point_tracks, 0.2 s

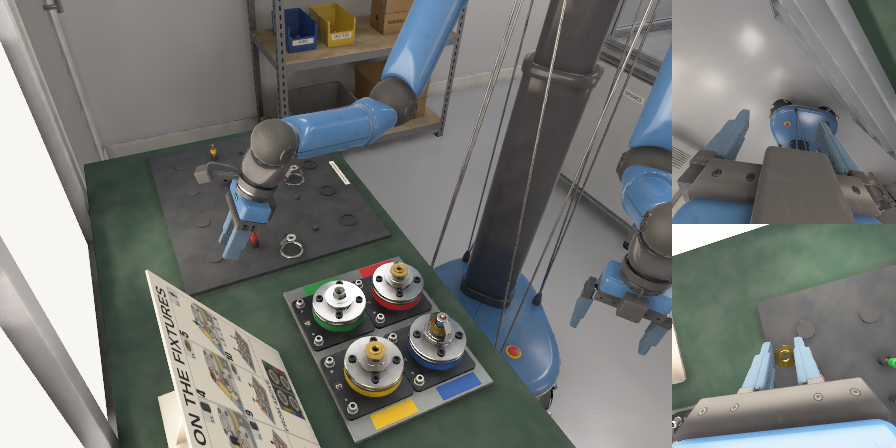R -193 40 910, -42 77 48, -34 -63 70, 29. L 447 174 812, -2 75 66, -87 -34 36, 94. Base. Camera 704, 2 -75 -66
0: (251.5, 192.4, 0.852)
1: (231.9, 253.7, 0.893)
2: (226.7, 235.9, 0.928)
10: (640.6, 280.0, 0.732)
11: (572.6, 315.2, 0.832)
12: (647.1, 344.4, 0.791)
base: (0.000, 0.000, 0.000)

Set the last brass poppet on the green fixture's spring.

0: (268.9, 190.5, 0.825)
1: (246.2, 248.3, 0.876)
2: (243.7, 240.9, 0.890)
10: (640.9, 280.2, 0.732)
11: (572.8, 315.3, 0.832)
12: (647.4, 344.6, 0.791)
